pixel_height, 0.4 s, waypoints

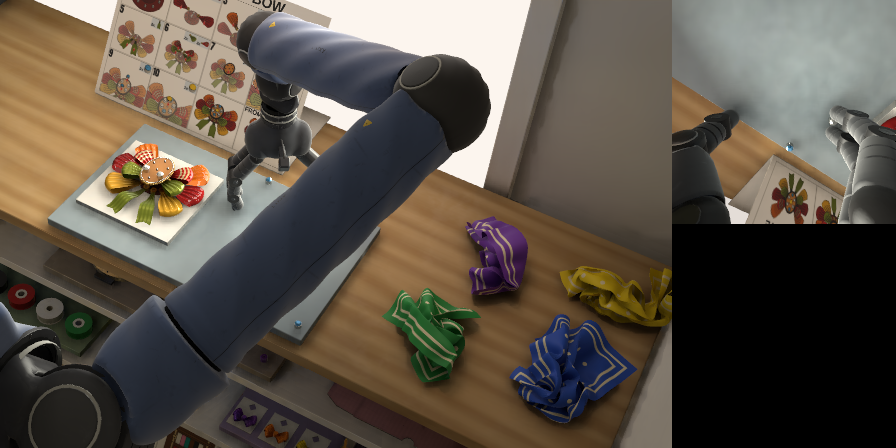R 9 1372 1347, 3 100 0, -100 3 -9, 120, tips 0 -71 177, 15 70 178, -15 71 178. Camera 1416, 6 73 68, 100 -8 0

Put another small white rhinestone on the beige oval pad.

R276194039t500500500i500501500m500499500
